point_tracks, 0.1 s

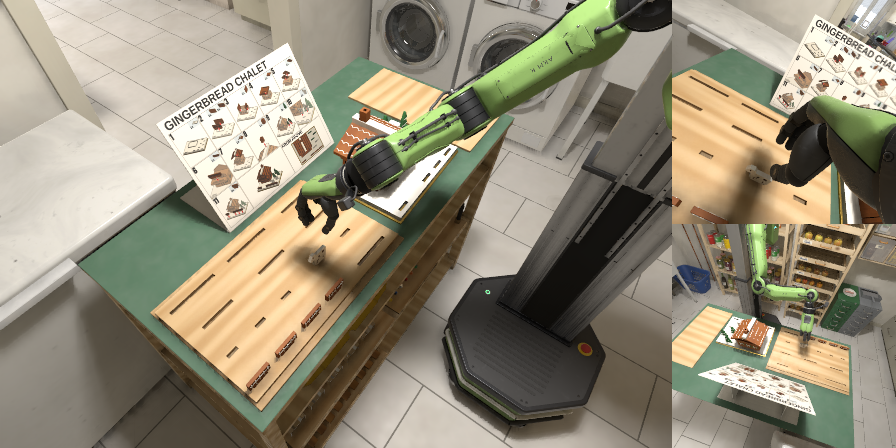R -39 -1 876, -9 72 69, -79 -47 39, 29, tips 15 25 124, 24 68 125, 6 69 125, -10 40 66. Base. Camera 836, -1 -62 -78
0: (319.5, 176.4, 0.793)
1: (325.3, 227.9, 0.867)
2: (306.9, 216.8, 0.886)
3: (0.015, 0.025, 0.124)
4: (0.024, 0.068, 0.125)
5: (0.006, 0.069, 0.125)
6: (-0.010, 0.040, 0.066)
base: (0.000, 0.000, 0.000)

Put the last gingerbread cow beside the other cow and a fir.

0: (319.9, 184.3, 0.810)
1: (325.5, 234.2, 0.884)
2: (307.3, 223.0, 0.902)
3: (0.015, 0.024, 0.124)
5: (0.006, 0.068, 0.125)
6: (-0.010, 0.041, 0.065)
